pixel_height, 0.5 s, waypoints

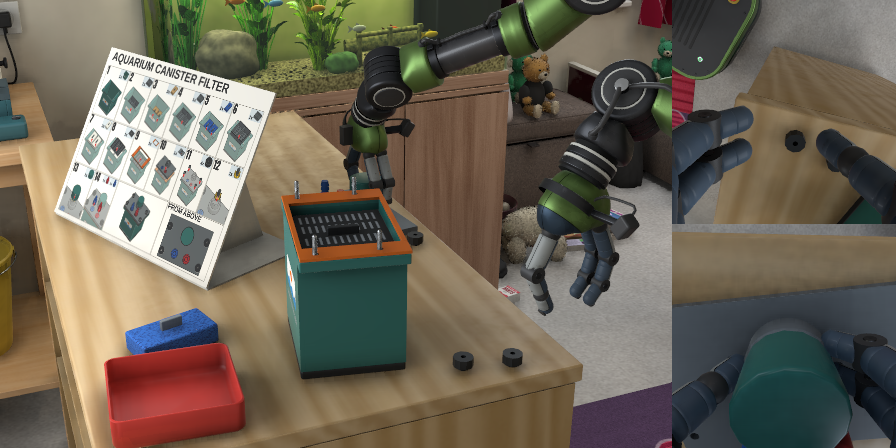R 40 638 1559, 0 100 0, 45 0 -89, 44, tips 0 -30 144, 12 31 146, -12 33 146. L 259 551 1036, -1 100 0, -87 0 -50, 40, tips 0 30 146, 12 -28 146, -12 -28 147. Base. Camera 672, -1 40 92, 100 2 0

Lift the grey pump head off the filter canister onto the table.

R368197033500500500485t500542479i500465486m500461485 L565294121500500500501t500500500i500499500m500499500 B500500500
